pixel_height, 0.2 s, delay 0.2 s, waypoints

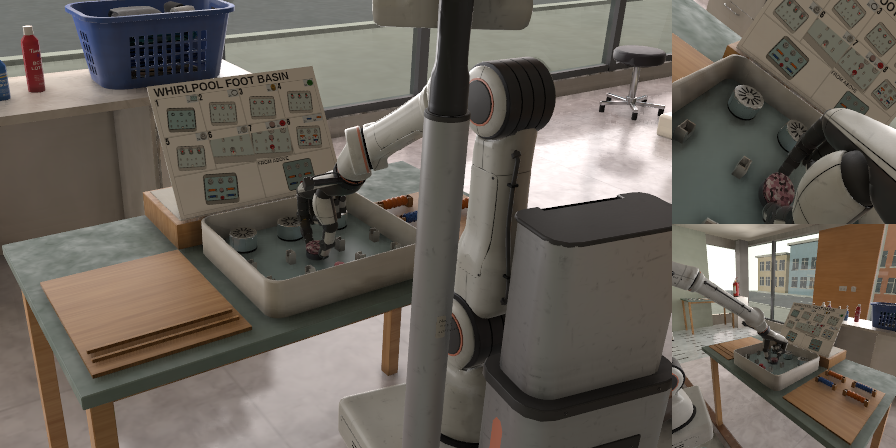R -28 711 1440, -2 100 3, -51 -4 86, 22, tips 22 37 176, 22 97 178, 9 64 89, -15 61 79, -31 59 72. Base. Camera 754, 1 42 91, 100 -2 0

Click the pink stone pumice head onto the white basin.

R316247033499501499485t502528492i503472492m500500500r500500500l501499501
